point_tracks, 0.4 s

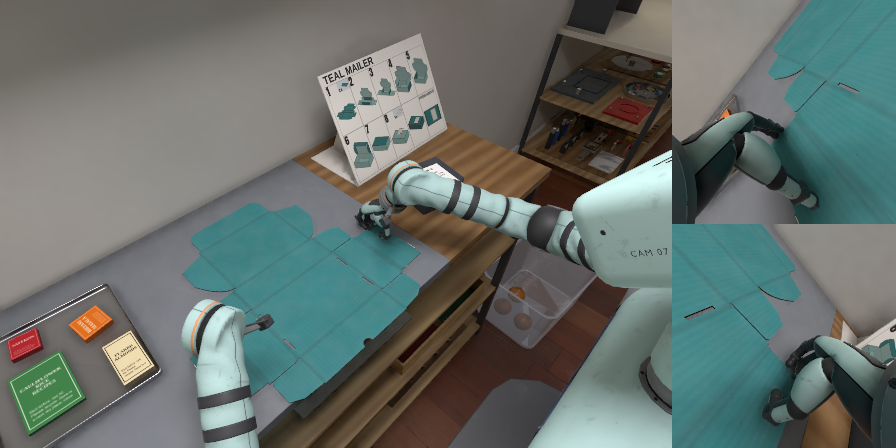R 90 24 1029, 10 79 61, -69 -38 61, 22, tips 13 16 90, 14 64 91, 5 36 63. L -213 243 774, 8 78 62, 69 40 -60, 81, tips 13 10 103, 18 -90 104, 4 -90 105. Base. Camera 1575, 0 -73 -68
0: (370.1, 191.6, 0.956)
1: (379.2, 236.7, 1.016)
2: (366.0, 229.7, 1.042)
3: (0.013, 0.016, 0.090)
4: (0.014, 0.064, 0.091)
5: (0.005, 0.036, 0.063)
10: (198.6, 314.0, 0.700)
11: (232.4, 374.4, 0.744)
12: (203.0, 341.6, 0.804)
13: (0.013, 0.010, 0.103)
14: (0.018, -0.090, 0.104)
15: (0.004, -0.090, 0.105)
base: (0.000, 0.000, 0.000)

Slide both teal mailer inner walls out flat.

0: (385.2, 200.9, 0.934)
1: (393.8, 246.7, 0.993)
2: (379.9, 239.3, 1.019)
3: (0.013, 0.015, 0.090)
4: (0.013, 0.064, 0.091)
5: (0.005, 0.037, 0.062)
10: (212.4, 328.9, 0.678)
11: (246.7, 390.4, 0.721)
12: (215.4, 355.6, 0.782)
13: (0.013, 0.010, 0.104)
14: (0.018, -0.089, 0.104)
15: (0.004, -0.090, 0.106)
